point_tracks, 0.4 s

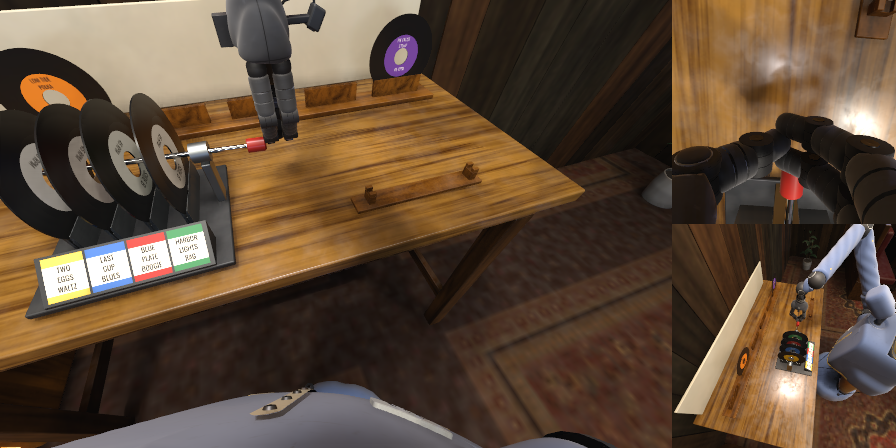R -94 -153 418, 0 64 77, 33 73 -60, 0, tips 0 -6 174, 15 2 176, -15 2 176. Base. Head 8 50. Camera 1116, 0 -64 -77
0: (260.7, 42.6, 0.326)
1: (276.1, 126.3, 0.424)
2: (278.4, 132.5, 0.412)
3: (0.000, -0.006, 0.174)
4: (0.015, 0.002, 0.176)
5: (-0.015, 0.002, 0.176)
base: (0.000, 0.000, 0.000)
head: (0.141, 0.871)

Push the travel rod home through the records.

0: (250.6, 43.9, 0.323)
1: (268.2, 127.8, 0.422)
2: (270.3, 134.1, 0.410)
3: (0.000, 0.013, 0.163)
4: (0.015, -0.013, 0.168)
5: (-0.015, -0.013, 0.168)
